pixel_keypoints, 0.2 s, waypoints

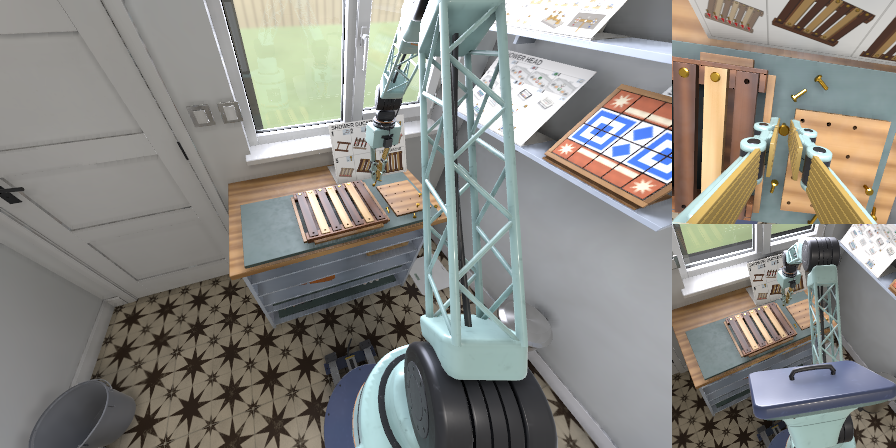R 195 -235 1072, 1 68 73, 95 -24 21, 14. Camera 749, 0 -68 -74

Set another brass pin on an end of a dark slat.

R526387522522422523526421520
